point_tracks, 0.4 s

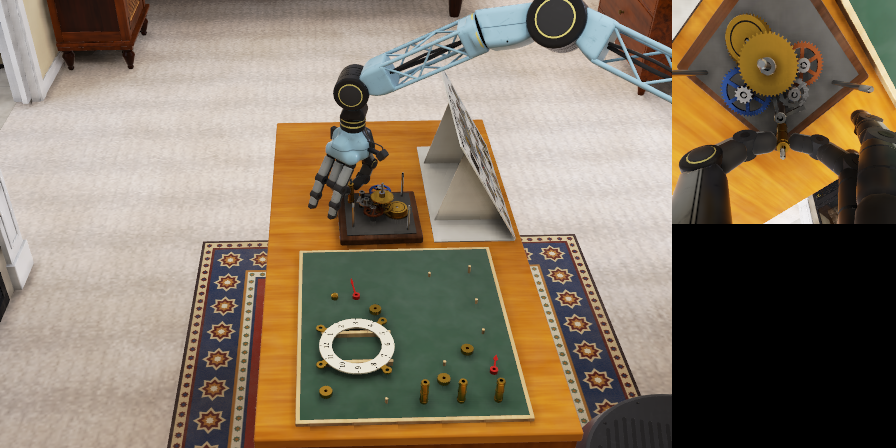R 36 -82 1985, -1 80 59, -69 42 -59, 13, tips 0 -21 158, 30 96 176, 0 15 160, -30 100 175. Camera 1205, -1 -79 -61
0: (351.0, 146.8, 1.914)
1: (354.3, 186.5, 1.995)
2: (345.2, 191.9, 1.976)
3: (0.000, -0.021, 0.158)
4: (0.030, 0.096, 0.176)
5: (0.000, 0.015, 0.160)
6: (-0.030, 0.100, 0.175)

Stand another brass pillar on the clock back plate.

0: (351.1, 146.7, 1.914)
1: (356.3, 185.3, 1.999)
2: (343.3, 192.9, 1.971)
3: (0.000, -0.028, 0.158)
4: (0.030, 0.110, 0.169)
5: (0.000, 0.024, 0.160)
6: (-0.030, 0.110, 0.168)
